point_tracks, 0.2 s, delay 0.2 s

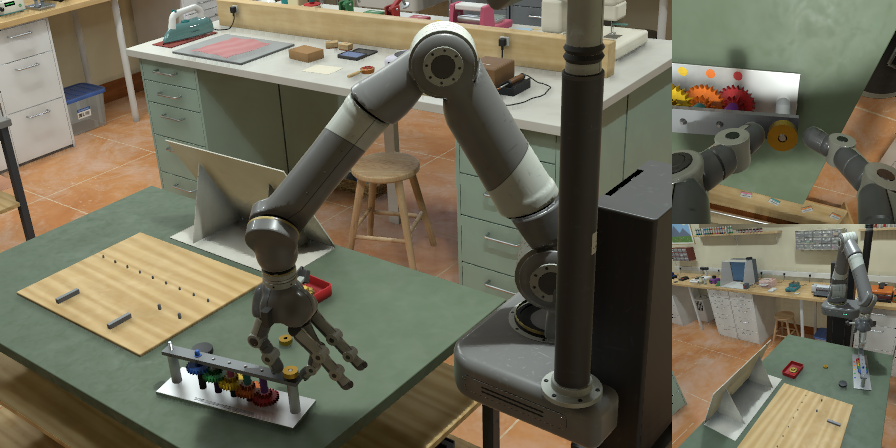R -82 256 1640, 8 90 44, 90 12 -41, 34, tips 0 -30 176, 30 125 157, 0 28 178, -30 125 157. Base. Camera 1042, -8 -90 -43
0: (282.7, 308.0, 1.588)
1: (276.6, 362.2, 1.651)
2: (303.1, 367.7, 1.629)
3: (0.000, -0.030, 0.176)
4: (0.030, 0.125, 0.157)
5: (0.000, 0.028, 0.178)
6: (-0.030, 0.125, 0.157)
base: (0.000, 0.000, 0.000)

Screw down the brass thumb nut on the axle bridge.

0: (282.6, 308.2, 1.587)
1: (277.8, 362.7, 1.650)
2: (301.7, 367.7, 1.629)
3: (0.000, -0.026, 0.176)
5: (0.000, 0.024, 0.178)
